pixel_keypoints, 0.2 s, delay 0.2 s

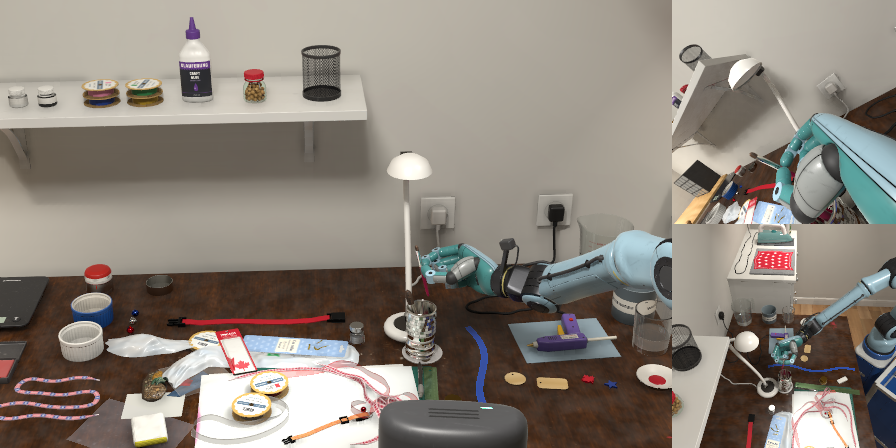R 168 91 1909, -98 18 12, 3 -44 90, 0, tips 20 45 128, 22 65 130, 8 54 75, -12 51 67, -26 49 60. Camera 1130, -1 -90 -44

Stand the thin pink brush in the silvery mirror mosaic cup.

R638576509581601511581594511t501507497i501494497m500500500r500500500l500500500
